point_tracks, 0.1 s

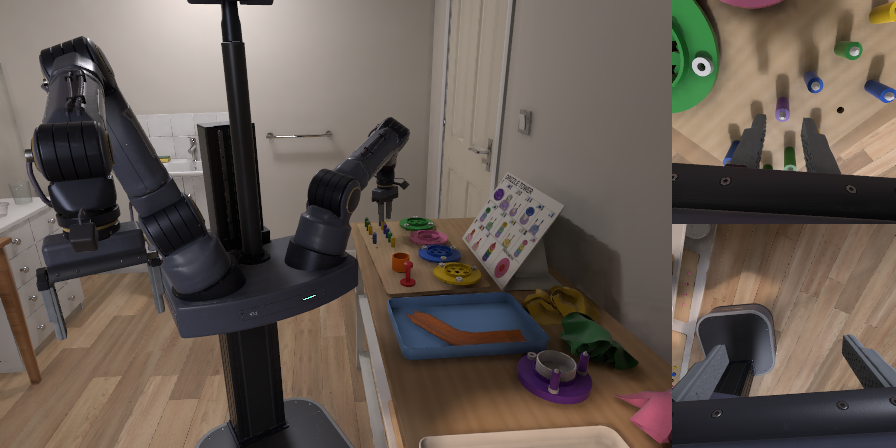R -304 124 596, 3 94 34, -87 19 -46, 110. L 194 -27 1735, 3 94 34, -69 26 -67, 33. Base. Camera 1410, -3 -94 -34
0: (92.3, 231.8, 0.555)
1: (161.4, 301.1, 0.625)
2: (55.7, 328.5, 0.566)
10: (384.3, 186.9, 1.694)
11: (379.8, 217.9, 1.717)
12: (388.1, 214.5, 1.753)
base: (0.000, 0.000, 0.000)

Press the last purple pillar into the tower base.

10: (384.3, 186.9, 1.693)
11: (379.8, 218.0, 1.716)
12: (388.1, 214.5, 1.752)
